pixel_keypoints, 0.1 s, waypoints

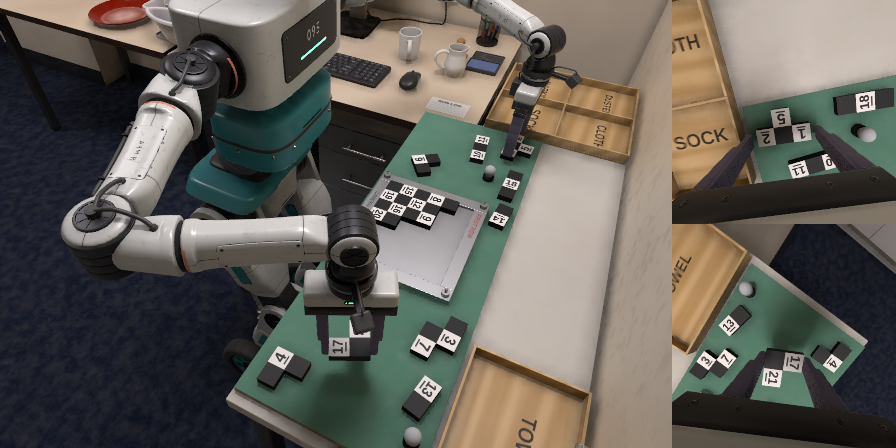R 22 194 774, 1 70 72, -100 0 2, 67. L 461 -219 1237, 0 69 72, -51 62 -59, 112. Base. Camera 788, -1 -69 -72

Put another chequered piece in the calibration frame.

R519588531541645536493660520 L690312501 B500500500
